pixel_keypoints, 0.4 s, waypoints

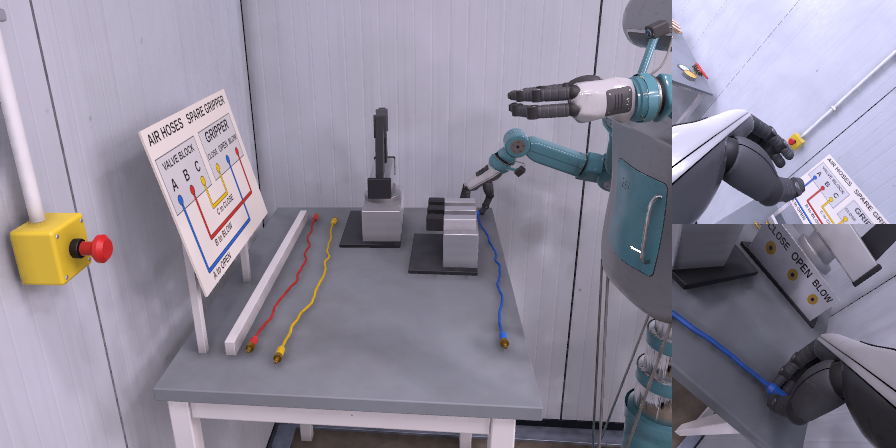R 409 -38 1775, 10 90 43, -99 3 16, 10, tips 16 36 123, 21 60 124, 4 62 125. L 263 -178 858, -80 -12 59, 59 -36 72, 26, tips 15 -26 124, 21 -67 125, 4 -67 125. Base. Camera 1520, -5 -93 -36

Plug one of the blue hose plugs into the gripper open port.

R639410490640468495632468493t501511496i500492497m500497499 L777309500691304498681313502t500500500i500500500m500500500 B500500500
